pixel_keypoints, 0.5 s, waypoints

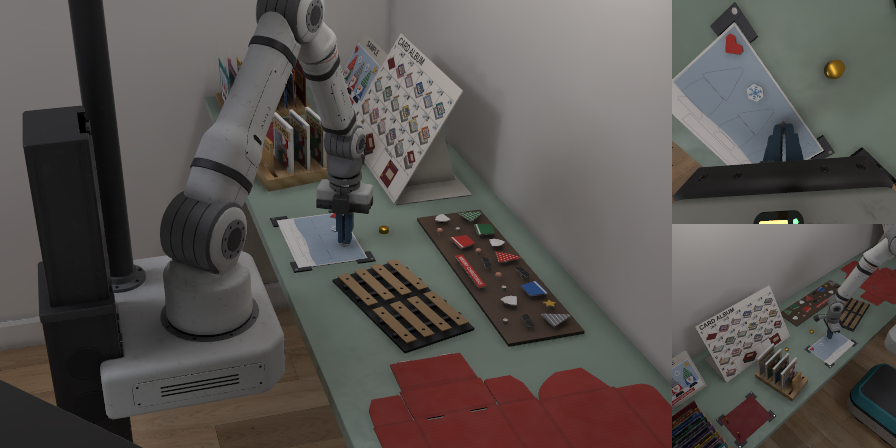R 19 27 2044, 0 87 49, 97 12 -22, 4. Base. Camera 1035, 0 -87 -48

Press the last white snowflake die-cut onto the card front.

R508446501503520501512521502
